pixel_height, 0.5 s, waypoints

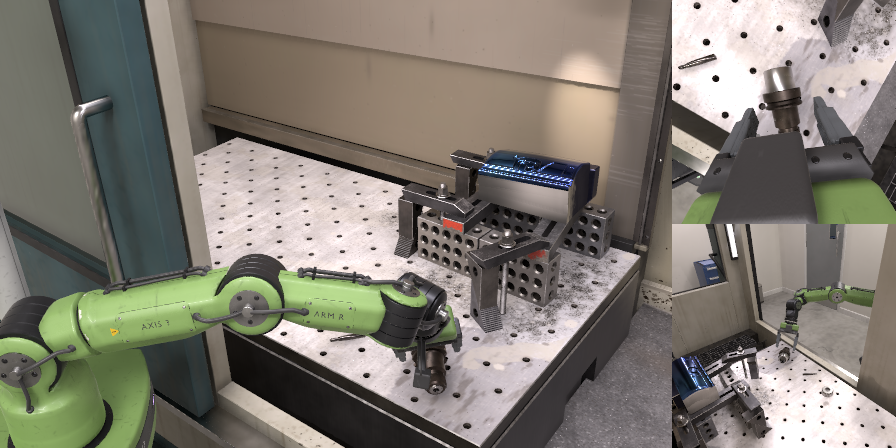R 110 768 950, 14 82 56, 99 -16 0, 81. Camera 838, -3 48 88, 100 6 0

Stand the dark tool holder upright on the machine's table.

R428354029500500498500
